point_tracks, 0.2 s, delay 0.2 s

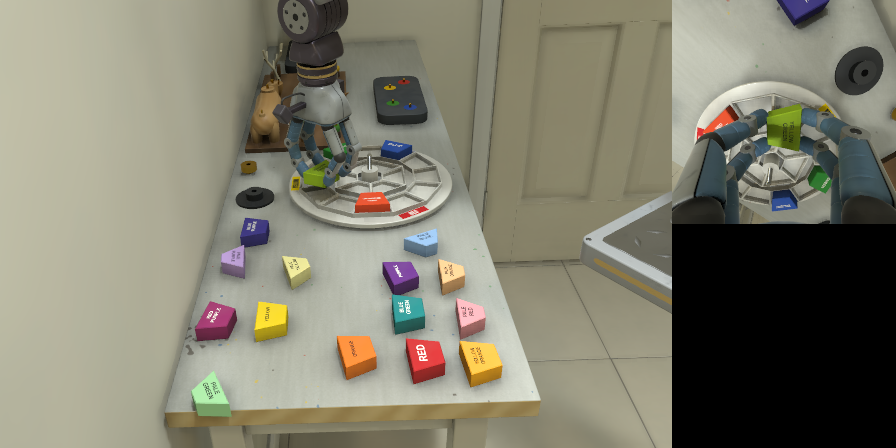R -19 -89 1047, 5 84 54, -77 -31 56, 33, tips 19 -24 146, 18 25 146, -18 24 146, -18 -24 146. Base. Camera 550, -5 -84 -54
0: (318.2, 97.6, 0.982)
1: (335.6, 172.3, 1.032)
2: (310.9, 163.7, 1.061)
3: (0.019, -0.024, 0.146)
4: (0.018, 0.025, 0.146)
5: (-0.018, 0.024, 0.146)
6: (-0.018, -0.024, 0.146)
base: (0.000, 0.000, 0.000)

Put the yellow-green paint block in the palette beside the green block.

0: (315.7, 78.5, 1.056)
1: (329.3, 147.4, 1.112)
2: (310.6, 143.1, 1.129)
3: (0.018, -0.013, 0.143)
4: (0.018, 0.009, 0.142)
5: (-0.018, 0.009, 0.141)
6: (-0.018, -0.008, 0.141)
